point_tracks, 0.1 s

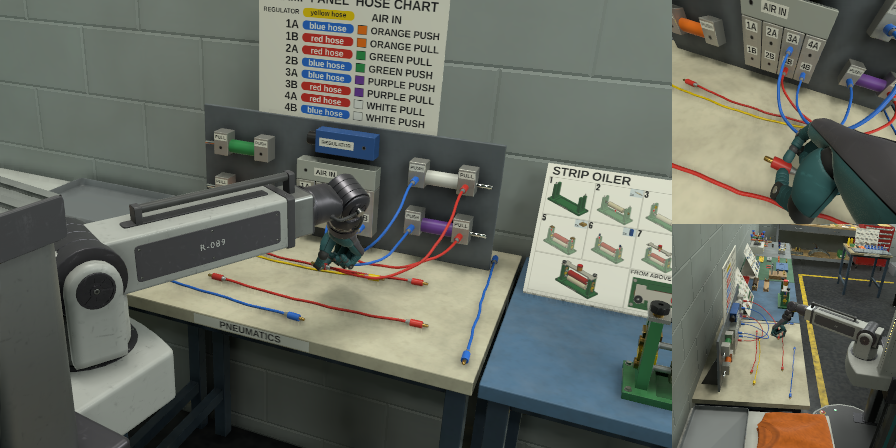R -29 99 1477, -46 83 32, 47 -8 88, 0, tips 18 37 105, 20 58 103, 7 32 70, -8 28 65, -17 31 57. Base. Camera 719, 4 -92 -38
0: (347.3, 222.4, 1.439)
1: (318.9, 270.0, 1.468)
2: (323.5, 268.7, 1.486)
3: (0.018, 0.037, 0.105)
4: (0.020, 0.058, 0.103)
5: (0.007, 0.032, 0.070)
6: (-0.008, 0.028, 0.065)
7: (-0.017, 0.031, 0.057)
base: (0.000, 0.000, 0.000)

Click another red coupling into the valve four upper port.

0: (352.4, 214.6, 1.450)
1: (320.4, 258.6, 1.484)
2: (326.3, 258.8, 1.500)
3: (0.022, 0.064, 0.081)
4: (0.024, 0.035, 0.083)
5: (0.007, 0.032, 0.071)
6: (-0.008, 0.028, 0.063)
7: (-0.016, 0.031, 0.057)
